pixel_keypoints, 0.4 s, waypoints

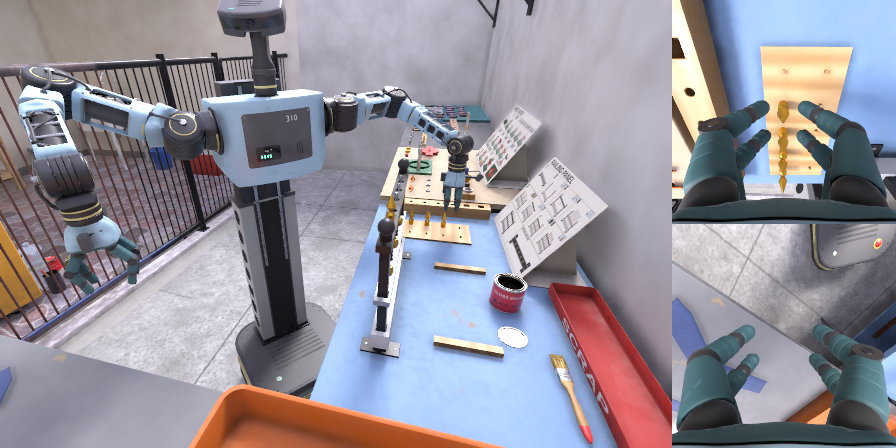R -456 110 662, 3 88 47, 93 -20 31, 59, tips 19 -38 131, 19 37 131, -19 37 131, -19 -37 131. L 424 -70 1197, 2 88 47, -26 46 -85, 29, tips 18 22 131, 19 -23 131, -19 -23 131, -19 23 131. Base. Camera 618, -3 -88 -47

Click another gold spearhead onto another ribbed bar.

R254502500253587498299572501t500500500i500500500m500500500r500500500 L616444521612492524612485516t500499499i500500500m500500500r500501500 B500500500
